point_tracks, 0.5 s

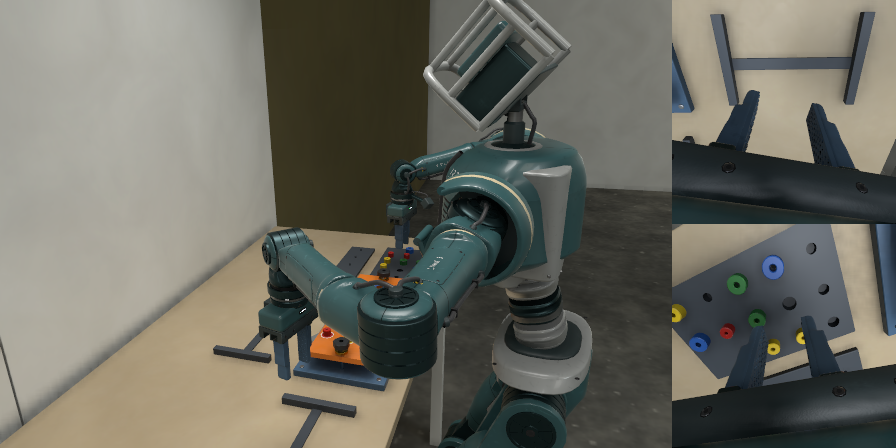R 192 52 1607, 3 95 32, -48 29 -82, 33. L -70 235 937, 3 94 34, -54 30 -78, 47. Base. Camera 699, -4 -94 -34
0: (401.5, 201.4, 1.568)
1: (404.6, 238.2, 1.629)
2: (397.5, 244.1, 1.585)
10: (289.1, 298.7, 0.896)
11: (281.5, 372.2, 0.911)
12: (305.1, 352.4, 0.963)
base: (0.000, 0.000, 0.000)

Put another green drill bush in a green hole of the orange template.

0: (402.9, 214.2, 1.621)
1: (406.0, 249.4, 1.681)
2: (398.9, 255.4, 1.637)
10: (289.1, 298.7, 0.896)
11: (281.4, 372.2, 0.911)
12: (305.0, 352.5, 0.963)
